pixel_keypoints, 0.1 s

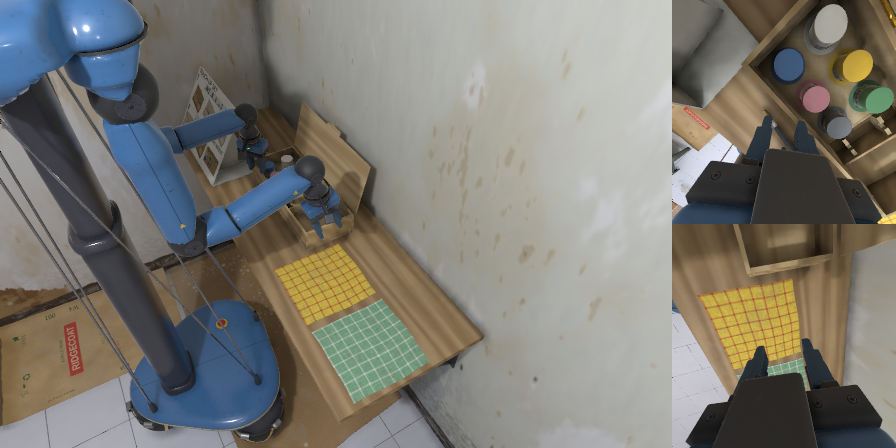R -21 10 1274, 19 62 76, 84 -50 20, 50. L -274 -198 1593, 3 62 78, 92 28 -25, 33. Base. Camera 1900, -1 -71 -71

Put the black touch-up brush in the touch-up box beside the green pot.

R482461500 L412382489426422492411418489 B500500500
